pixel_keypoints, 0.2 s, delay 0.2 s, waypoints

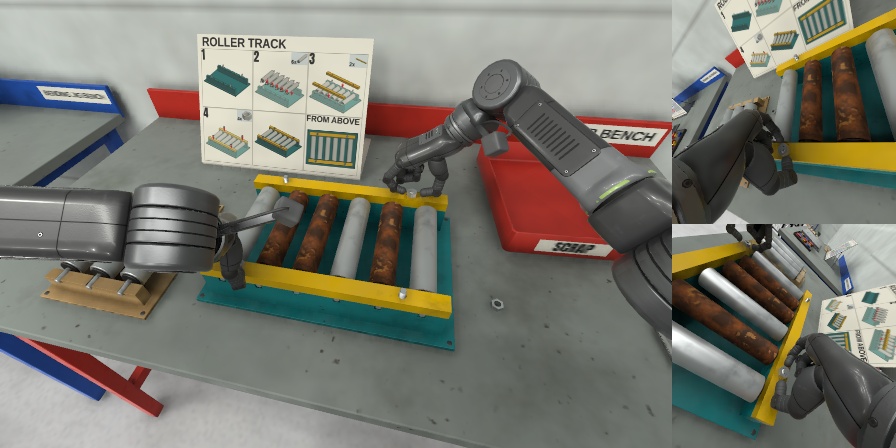R 144 -54 594, 3 70 71, -98 -13 17, 13, tips 18 27 106, 18 66 107, 6 44 64, -10 43 56, -22 42 51. L -151 69 486, 4 70 71, 30 67 -68, 13, tips 18 -27 106, 17 -67 108, 7 -44 63, -10 -42 57, -22 -42 52. Base. Camera 456, -3 -70 -71

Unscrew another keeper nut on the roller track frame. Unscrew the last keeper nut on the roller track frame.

R584371501584458498564453503t500498500i500503500m500499510r500498507l500498505 L379480500402580495403551503t500502500i500497500m499501510r500501505l501501505 B500500500
